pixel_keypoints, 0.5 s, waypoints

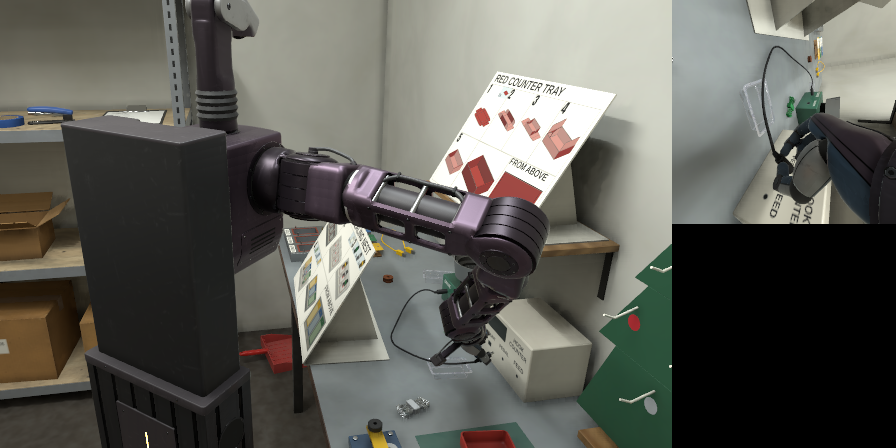R 293 270 1084, 60 73 33, -18 -28 94, 3, tips 11 27 91, 16 47 92, 6 38 53, -8 36 46, -18 35 43. Base. Camera 705, 1 -94 -35

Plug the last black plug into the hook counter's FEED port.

R618645498651708501648701496t502508496i501492495m500500500r500500500l500500501 B500500500
